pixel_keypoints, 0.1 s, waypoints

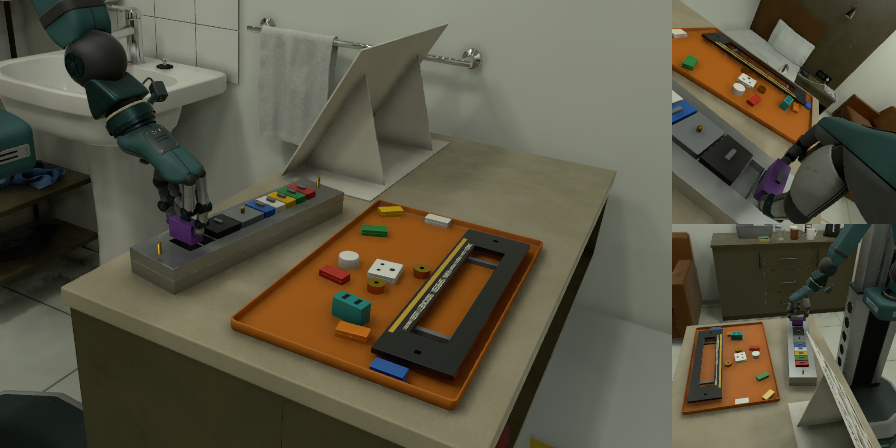R -206 -4 917, 1 86 50, 80 30 -52, 25, tips 15 19 124, 15 73 125, 6 45 62. Base. Camera 475, 6 -90 -43

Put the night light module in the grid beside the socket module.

R337376502341492498356502507t501520496i503480495m500499501 B500500500
